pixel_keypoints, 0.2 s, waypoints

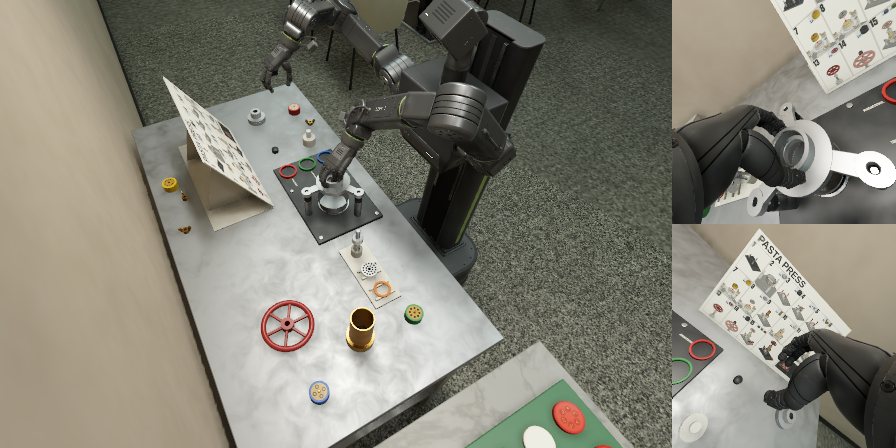R -173 -423 1160, 0 60 80, -88 38 -28, 44, tips 13 11 104, 20 67 105, 6 67 105, -8 34 55, -18 33 50. L -6 -132 1086, -2 58 81, 74 -54 40, 52, tips 12 -7 105, 20 -72 105, 6 -71 105, -8 -36 47, -18 -35 42. Base. Camera 916, 0 -60 -80

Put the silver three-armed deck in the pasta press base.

R438236500451289499434296501t500500500i500500500m500500500r500500500l500499500 L497385503504425500489439506t502476497i499512499m500510498r500500500l500500500 B500500500
